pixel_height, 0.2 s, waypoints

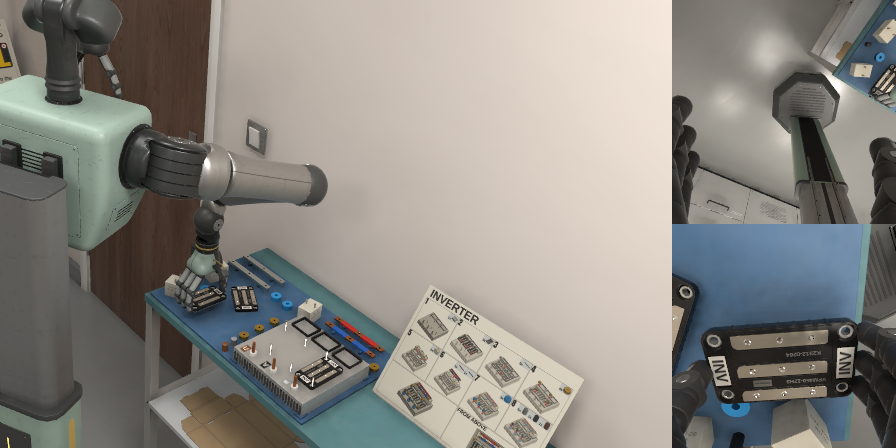R -193 1180 1632, 0 100 -1, -71 -1 -71, 104, tips 0 -63 145, 23 59 147, 0 59 147, -23 59 147. L -525 692 1796, 0 100 0, 94 0 -33, 126, tips 0 76 145, 23 -74 147, 0 -74 147, -23 -74 147. Base. Camera 1239, 7 49 87, 99 -14 0

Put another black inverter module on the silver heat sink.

R204293066500500500485t500521502i500488501m500489501r500489501 L090084547500500500500 B500500500
